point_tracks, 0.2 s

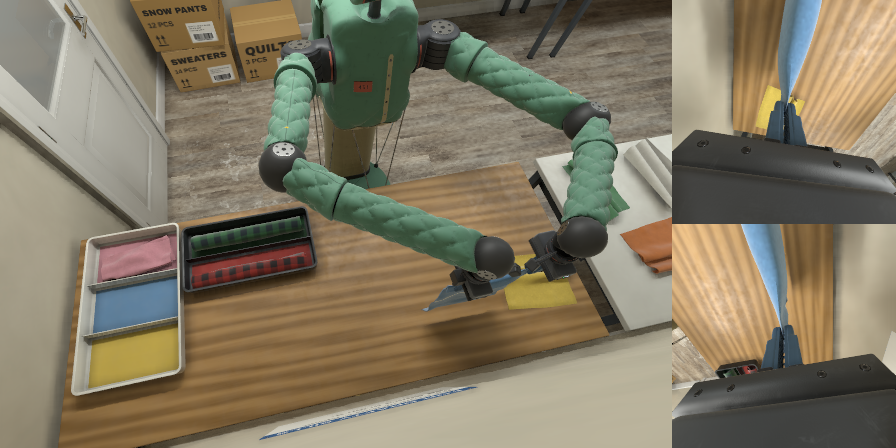R 319 160 906, -1 43 90, 21 88 -42, 4. L 521 118 927, 0 43 90, -22 -88 42, 4. Base. Camera 1272, 1 -43 -90
0: (474.3, 270.1, 0.798)
1: (455.6, 280.1, 0.911)
2: (459.0, 288.9, 0.901)
10: (556.7, 251.1, 0.819)
11: (528.6, 263.1, 0.932)
12: (532.6, 271.4, 0.922)
base: (0.000, 0.000, 0.000)

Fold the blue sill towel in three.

0: (470.3, 271.5, 0.819)
1: (452.5, 281.1, 0.932)
2: (455.8, 289.8, 0.922)
10: (550.6, 253.4, 0.840)
11: (523.8, 264.7, 0.953)
12: (527.8, 273.1, 0.943)
